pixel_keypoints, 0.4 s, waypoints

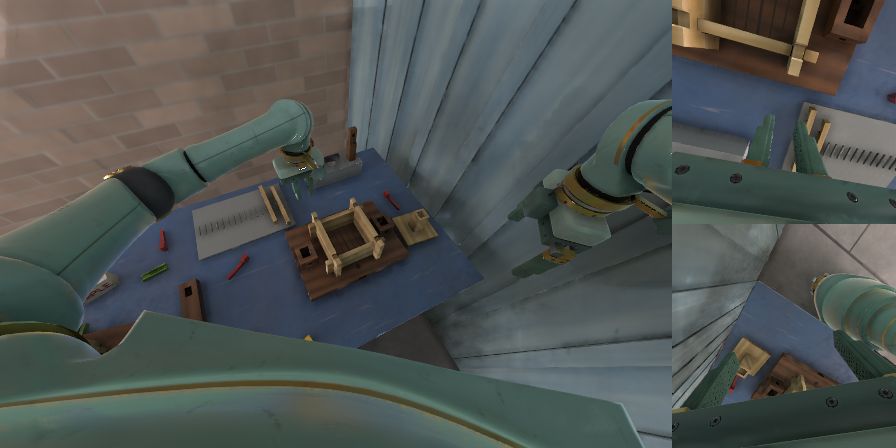R 328 31 401, 0 54 84, -34 79 -51, 110. L -88 -87 617, 0 55 83, -90 37 -24, 23. Base. Camera 615, 0 -55 -84

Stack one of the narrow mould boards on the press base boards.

R743461500678483500684573500 L435408602438459587452451586 B500500500
